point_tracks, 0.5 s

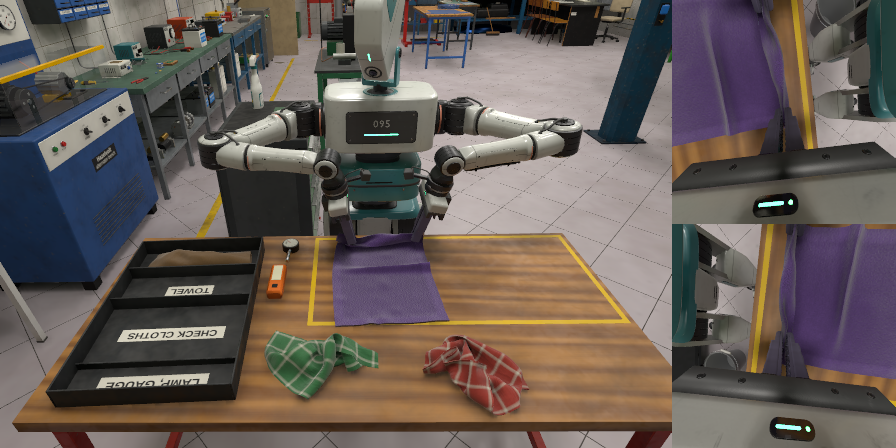R 44 41 1192, 25 74 63, -1 65 -76, 7. L 231 34 1195, -20 74 64, 0 -65 76, 5. Base. Camera 1535, -2 -85 -53
0: (340.1, 205.3, 1.117)
1: (350.0, 233.9, 1.202)
2: (350.2, 240.2, 1.182)
10: (429.1, 202.7, 1.118)
11: (414.1, 231.8, 1.205)
12: (415.4, 237.7, 1.186)
base: (0.000, 0.000, 0.000)

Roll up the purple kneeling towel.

0: (340.0, 215.0, 1.076)
1: (349.9, 233.4, 1.181)
2: (350.1, 240.9, 1.168)
10: (433.2, 211.9, 1.081)
11: (416.1, 231.6, 1.186)
12: (416.8, 237.6, 1.175)
